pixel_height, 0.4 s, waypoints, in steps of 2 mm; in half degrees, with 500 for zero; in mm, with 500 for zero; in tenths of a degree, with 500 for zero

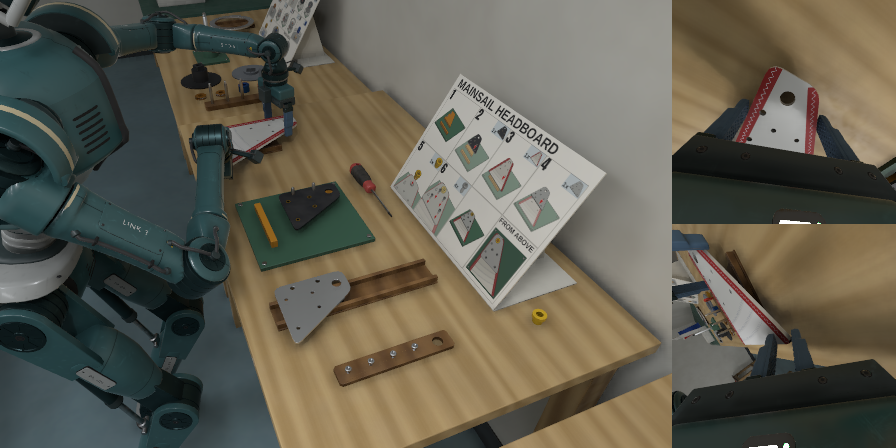R -265 652 1031, -7 71 70, 5 70 -71, 21. L -160 655 1238, -2 100 0, 60 1 -80, 93. Base. Camera 1541, 0 63 77, 100 0 0

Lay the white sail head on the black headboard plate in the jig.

R228163456500500500499 L281122455500500500491
